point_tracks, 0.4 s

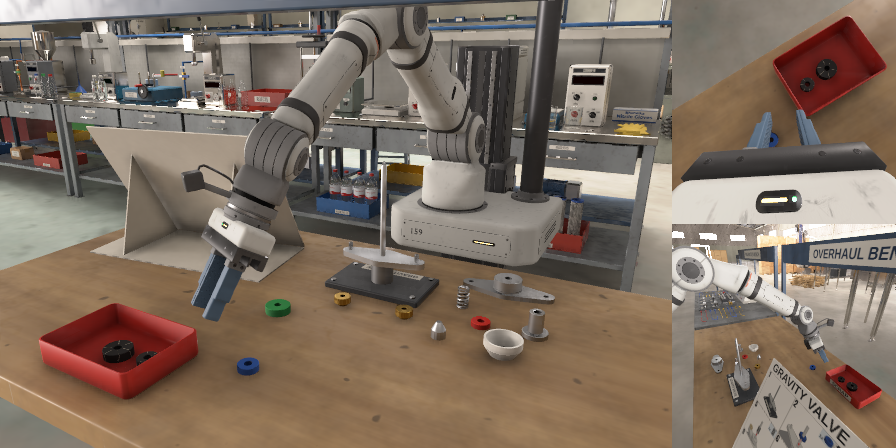R -170 107 723, -41 91 1, -54 -26 80, 35. Base. Camera 420, -1 -95 -31
0: (243.8, 221.0, 0.721)
1: (214.1, 311.4, 0.701)
2: (199.5, 295.8, 0.745)
base: (0.000, 0.000, 0.000)

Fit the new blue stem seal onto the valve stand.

0: (284.7, 220.6, 0.706)
1: (249.5, 310.7, 0.692)
2: (239.0, 293.5, 0.740)
